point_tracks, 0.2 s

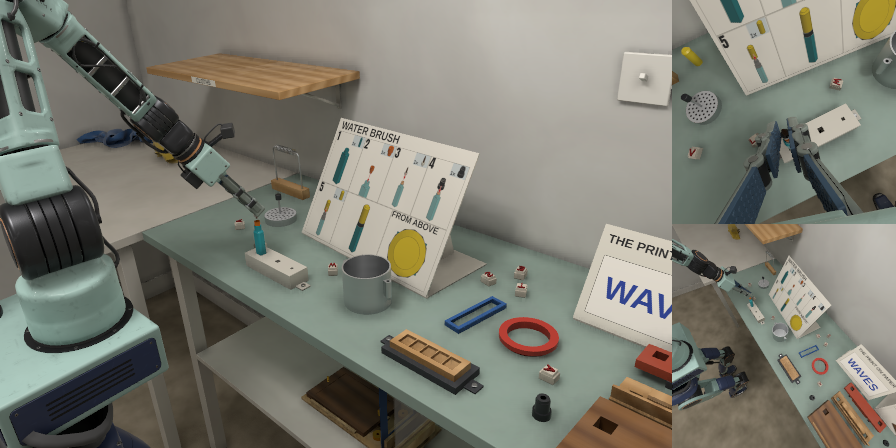R -179 -40 1245, 57 56 60, 51 33 -79, 12. Base. Camera 638, -7 -90 -43
0: (213.5, 170.5, 1.173)
1: (249.1, 202.4, 1.258)
2: (255.0, 206.9, 1.233)
base: (0.000, 0.000, 0.000)

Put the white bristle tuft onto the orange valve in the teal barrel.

0: (213.2, 171.8, 1.174)
1: (249.1, 203.8, 1.258)
2: (254.5, 208.0, 1.234)
